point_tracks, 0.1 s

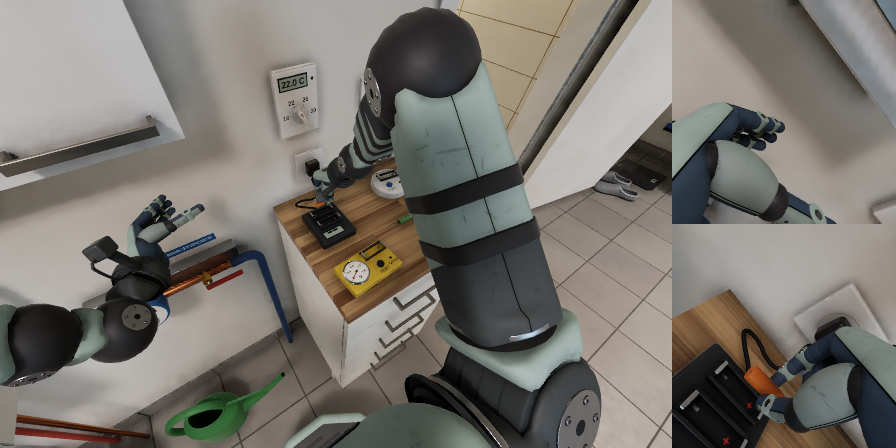R -29 -63 702, -1 64 77, -57 -64 52, 3, tips 13 29 104, 14 51 105, 6 38 53, -9 36 47. L -256 -30 451, 44 -72 53, 86 16 -49, 81, tips 13 10 103, 18 -89 104, 3 -89 105, -11 -90 102. Camera 564, 0 -65 -76
0: (322.6, 159.9, 0.609)
1: (326.3, 200.9, 0.696)
2: (321.3, 195.6, 0.707)
3: (0.013, 0.029, 0.104)
4: (0.014, 0.051, 0.105)
5: (0.006, 0.038, 0.053)
6: (-0.009, 0.036, 0.047)
10: (114.2, 263.4, 0.387)
11: (196.9, 208.7, 0.426)
12: (161.0, 200.7, 0.475)
13: (0.013, 0.010, 0.103)
14: (0.018, -0.089, 0.104)
15: (0.003, -0.089, 0.105)
16: (-0.011, -0.090, 0.102)

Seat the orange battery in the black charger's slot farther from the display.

0: (317.9, 162.8, 0.619)
1: (321.8, 203.1, 0.705)
2: (317.8, 198.5, 0.716)
3: (0.014, 0.040, 0.101)
4: (0.015, 0.040, 0.101)
10: (114.5, 263.2, 0.387)
11: (197.2, 208.6, 0.426)
12: (161.3, 200.6, 0.475)
